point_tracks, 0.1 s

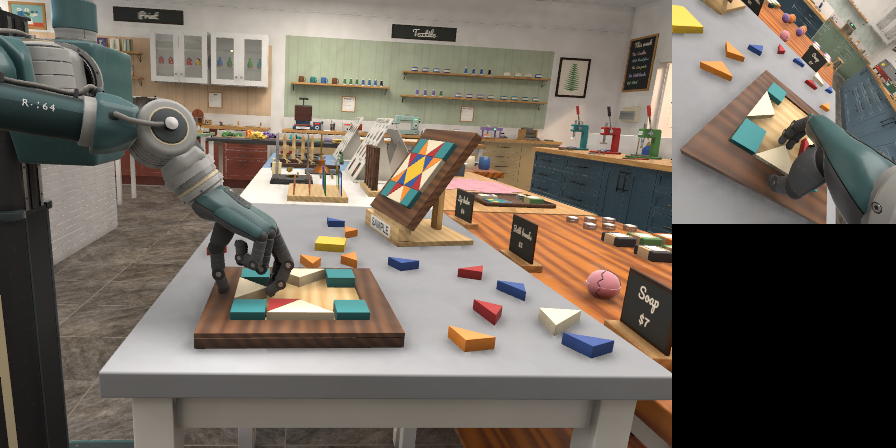R -120 81 648, -5 97 22, 99 2 11, 48, tips 15 15 124, 24 78 125, 6 78 125, -10 42 59, -22 40 54. Base. Camera 261, 5 -97 -22
0: (247.7, 195.5, 0.622)
1: (221.4, 282.5, 0.644)
2: (272.1, 283.0, 0.652)
3: (0.015, 0.015, 0.124)
4: (0.024, 0.078, 0.125)
5: (0.006, 0.078, 0.125)
6: (-0.010, 0.042, 0.059)
7: (-0.022, 0.040, 0.054)
base: (0.000, 0.000, 0.000)

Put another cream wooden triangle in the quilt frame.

0: (248.8, 190.9, 0.622)
1: (222.8, 278.1, 0.644)
2: (272.8, 278.6, 0.652)
3: (0.015, 0.016, 0.124)
4: (0.023, 0.077, 0.126)
5: (0.006, 0.077, 0.125)
6: (-0.010, 0.040, 0.064)
7: (-0.021, 0.040, 0.058)
